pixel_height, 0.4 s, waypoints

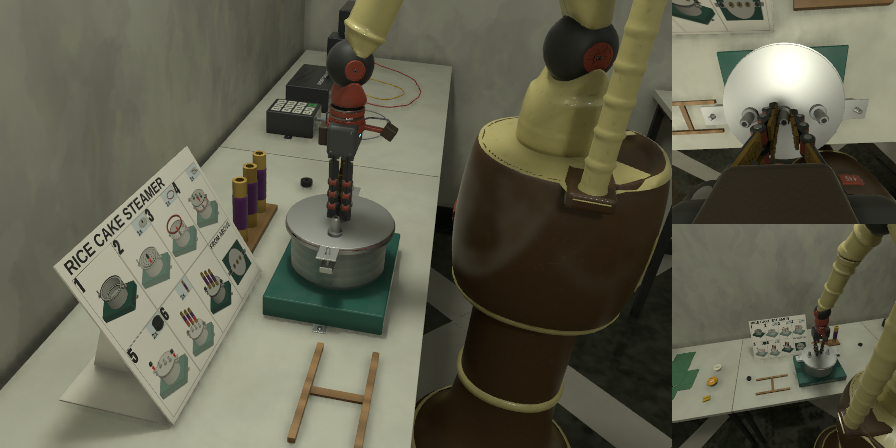R 44 582 1042, 1 100 0, 19 0 98, 18. Base. Camera 760, 3 51 86, 100 -6 0

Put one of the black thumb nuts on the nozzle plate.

R340205178500500500512
